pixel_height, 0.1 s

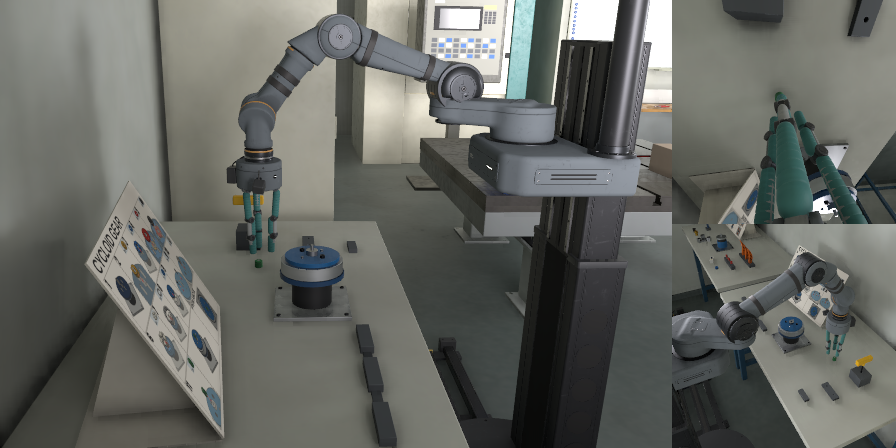R -164 476 1350, 0 100 -1, 66 0 75, 33. Base. Camera 532, 0 30 95, 100 -2 0

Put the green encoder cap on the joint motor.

R258249043500500501500
